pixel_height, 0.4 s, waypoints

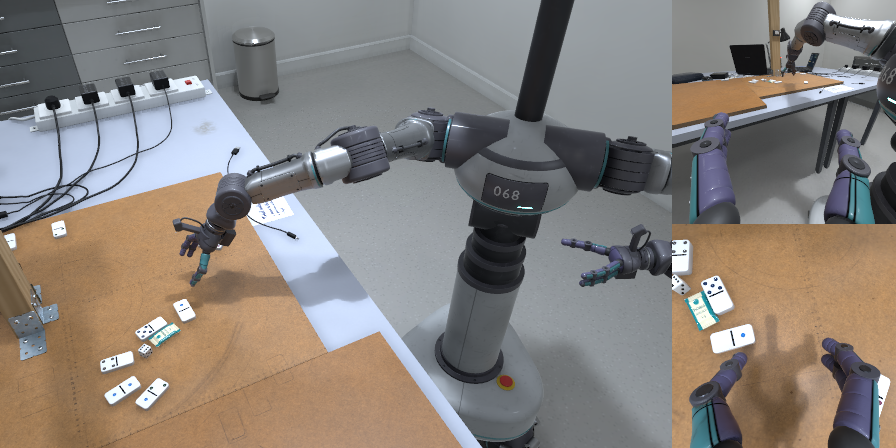R -268 672 690, -55 83 -13, -35 -9 93, 61, tips 0 -37 96, 8 36 97, -8 36 97. L 395 608 635, -100 7 4, 5 9 99, 83, tips 0 50 96, 8 -49 97, -8 -49 97. Camera 726, 0 64 77, 100 1 0

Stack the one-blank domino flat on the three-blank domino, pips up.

R180294044498476498501t500501500i500500500m500500500 L576259117
